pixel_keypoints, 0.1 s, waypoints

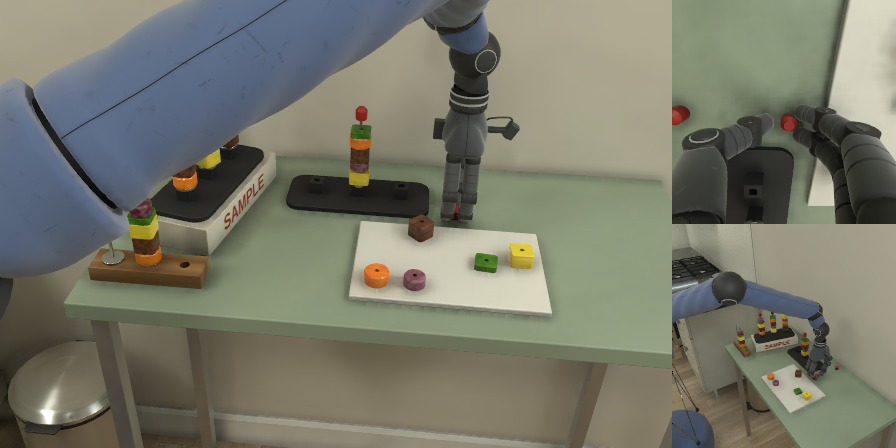R 203 -33 1227, -3 85 52, -11 52 -85, 23, tips 0 -24 176, 15 22 178, -15 22 178. Base. Camera 674, 1 -83 -56

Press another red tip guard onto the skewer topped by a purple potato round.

R626376500617466496618478504t500508498i500494498m500494498 B500500500
